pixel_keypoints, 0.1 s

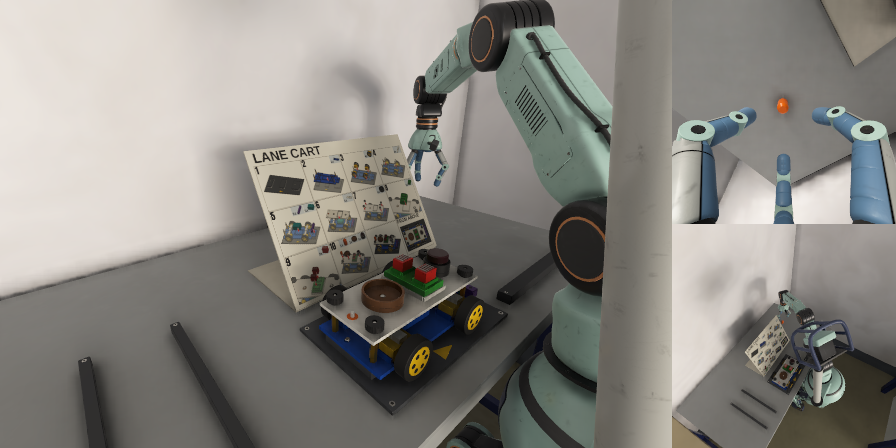R 258 -131 990, 0 93 36, -87 -17 46, 72, tips 0 -44 146, 38 22 146, -38 21 146. Base. Camera 360, 0 -93 -37

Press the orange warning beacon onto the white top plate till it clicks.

R585389521597452520565445522t500499500i500500500m500500500 B500500500
